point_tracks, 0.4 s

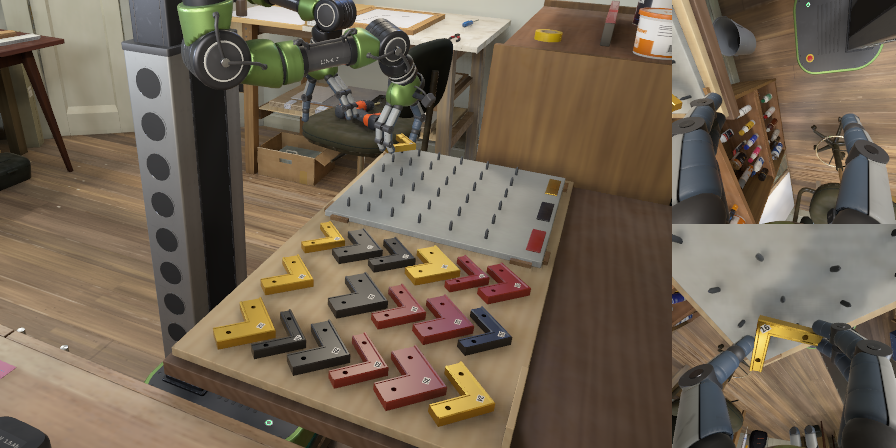R 143 -184 1307, -4 88 48, -75 29 -59, 65, tips 0 -41 145, 12 39 147, -12 43 147. L -20 -266 1428, 16 94 29, -77 -7 63, 126, tips 0 75 145, 12 -74 147, -12 -74 147. Base. Camera 1420, 3 -88 -48
0: (404.3, 87.4, 1.250)
1: (412.1, 136.7, 1.332)
2: (386.1, 144.6, 1.282)
3: (0.000, -0.041, 0.145)
4: (0.012, 0.039, 0.147)
5: (-0.012, 0.043, 0.147)
10: (318.5, 63.1, 1.393)
11: (304.6, 115.1, 1.474)
12: (350.4, 111.9, 1.381)
13: (0.000, 0.075, 0.145)
14: (0.012, -0.074, 0.147)
15: (-0.012, -0.074, 0.147)
base: (0.000, 0.000, 0.000)

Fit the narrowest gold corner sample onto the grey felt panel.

0: (404.7, 88.2, 1.253)
1: (410.3, 137.9, 1.332)
2: (388.9, 144.5, 1.291)
3: (0.000, -0.034, 0.144)
4: (0.012, 0.037, 0.146)
5: (-0.012, 0.034, 0.146)
10: (318.5, 63.2, 1.392)
11: (304.6, 115.1, 1.474)
12: (350.4, 111.9, 1.381)
